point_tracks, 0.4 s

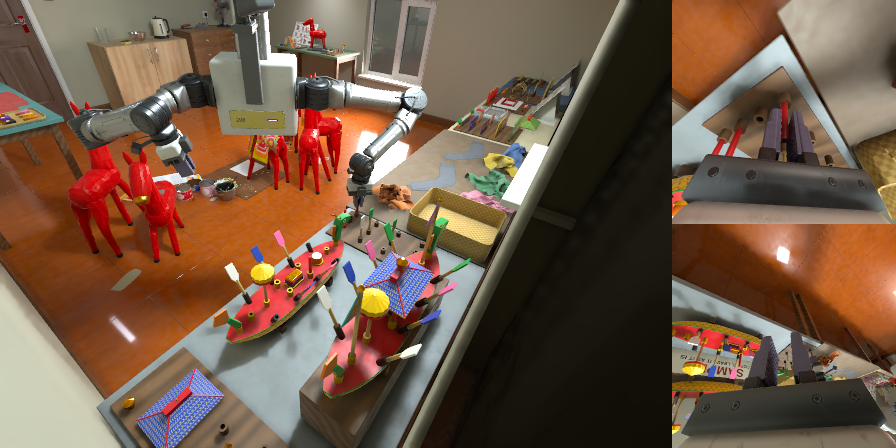R -439 -161 940, 19 67 71, -20 -69 70, 20. L 90 -88 1304, -4 79 61, 99 -6 14, 11. Base. Camera 1552, 4 -79 -62
0: (162.6, 132.7, 0.855)
1: (185.2, 172.2, 0.926)
2: (186.9, 164.6, 0.954)
10: (359.6, 175.7, 1.231)
11: (360.7, 201.3, 1.307)
12: (353.3, 201.7, 1.302)
base: (0.000, 0.000, 0.000)

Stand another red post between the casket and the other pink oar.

0: (162.7, 132.8, 0.855)
1: (185.3, 172.3, 0.927)
2: (187.1, 164.6, 0.955)
10: (359.8, 174.4, 1.227)
11: (359.5, 200.2, 1.302)
12: (354.7, 200.5, 1.300)
